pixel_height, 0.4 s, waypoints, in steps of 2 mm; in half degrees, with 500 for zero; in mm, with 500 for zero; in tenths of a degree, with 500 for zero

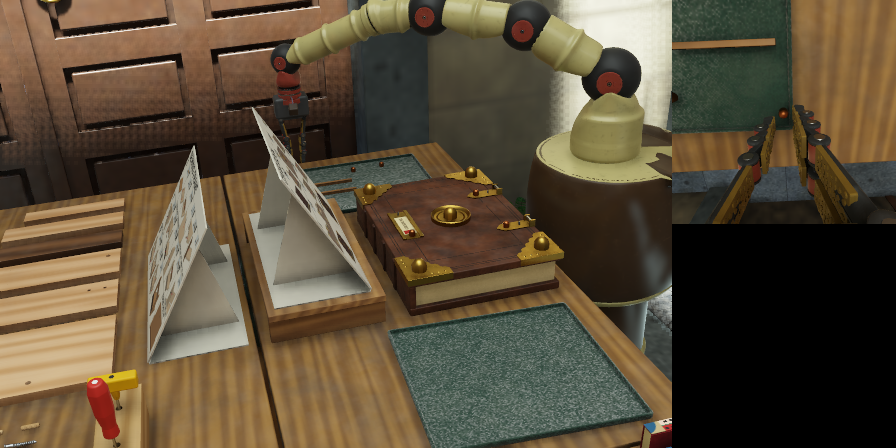R -172 794 1954, 0 100 0, -98 0 -20, 21. Base. Camera 1720, -3 46 89, 100 7 0

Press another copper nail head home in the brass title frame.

R296164448500500500499 B500500500
